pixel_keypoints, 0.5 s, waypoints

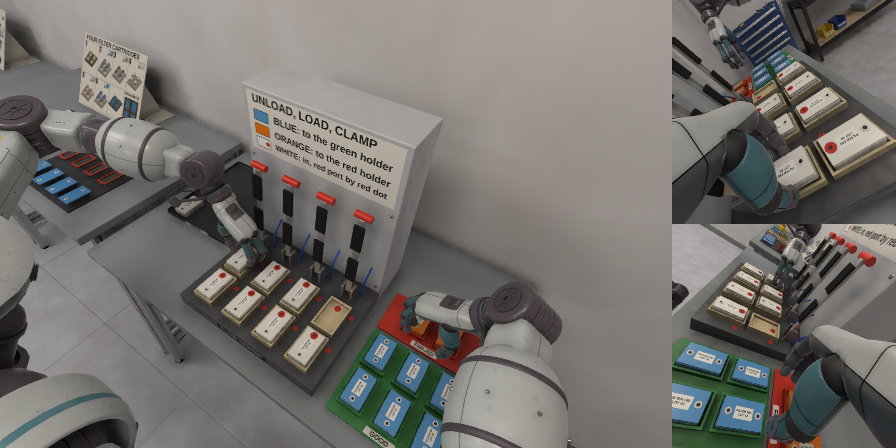R 194 248 759, -6 71 70, -66 -55 51, 63, tips 21 16 153, 30 99 155, 5 100 155. L -258 83 964, -6 71 70, -83 -42 36, 46, tips 21 -25 153, 30 -91 155, 6 -91 155. Base. Camera 795, 6 -71 -70

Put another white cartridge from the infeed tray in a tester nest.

R602624500602686502574650498t500499500i500500500m500500500 L400500506397537507417555504t500506500i500494500m500494500
